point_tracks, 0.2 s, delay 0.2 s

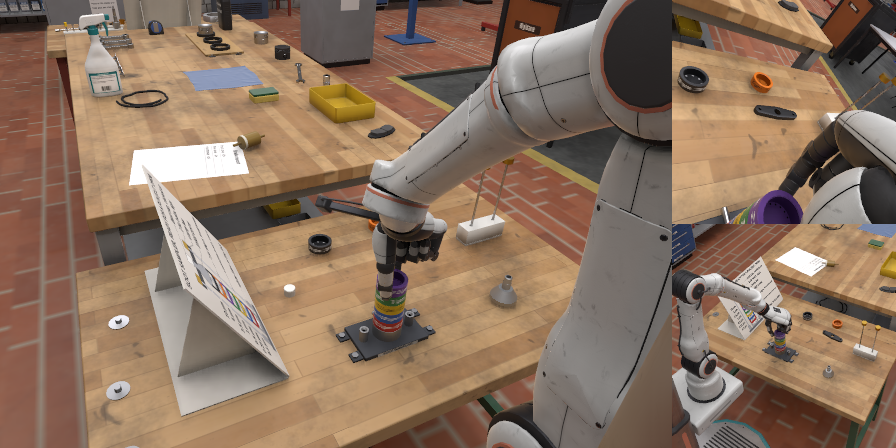R 103 99 911, -3 84 55, 34 -51 79, 32, tips 22 30 177, 21 104 178, 10 64 89, -15 61 79, -31 59 72. Base. Camera 725, 3 -84 -55
0: (397.0, 222.1, 0.846)
1: (387.0, 285.2, 0.891)
2: (394.0, 268.5, 0.932)
3: (0.022, 0.030, 0.177)
4: (0.021, 0.104, 0.178)
5: (0.010, 0.064, 0.089)
6: (-0.015, 0.061, 0.079)
7: (-0.031, 0.059, 0.072)
base: (0.000, 0.000, 0.000)

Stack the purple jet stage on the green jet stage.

0: (396.9, 222.0, 0.845)
1: (386.7, 285.7, 0.889)
2: (394.3, 267.8, 0.933)
3: (0.021, 0.027, 0.177)
4: (0.021, 0.107, 0.178)
7: (-0.030, 0.059, 0.073)
